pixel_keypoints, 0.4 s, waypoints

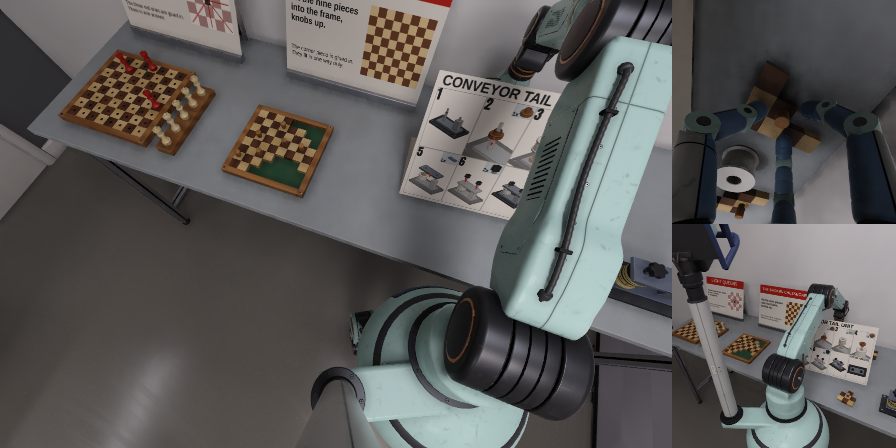R 438 -307 827, -1 36 93, 43 -84 33, 37, tips 0 -27 147, 23 13 147, -23 13 147. Base. Head -5 69. Camera 695, 0 -36 -93

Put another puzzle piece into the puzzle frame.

R673291507648350508652333504t500501500i500500500m499500500 B500500500
